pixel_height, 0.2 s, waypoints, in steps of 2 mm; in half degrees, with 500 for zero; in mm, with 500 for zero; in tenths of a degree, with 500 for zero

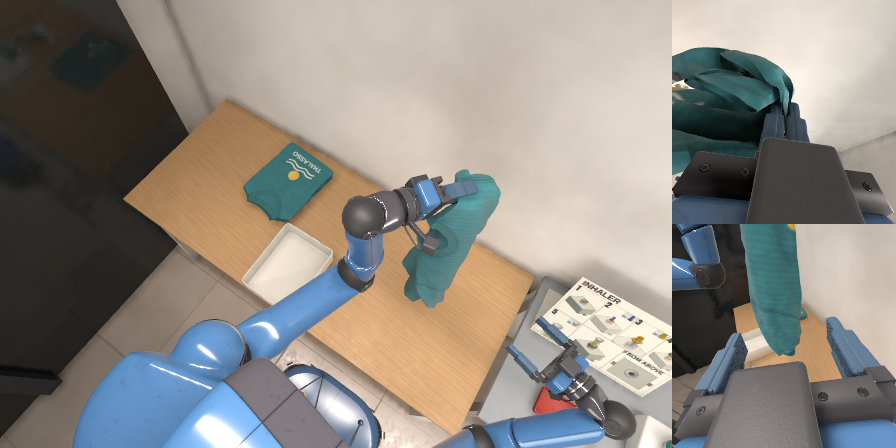R 446 956 149, -60 13 79, 80 1 60, 94. L 250 665 379, 92 17 35, 21 -97 -8, 7. Base. Camera 2388, 0 91 42, 100 0 0

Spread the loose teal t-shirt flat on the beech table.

R521337700500500500500 L467187859488487501499 B500499500
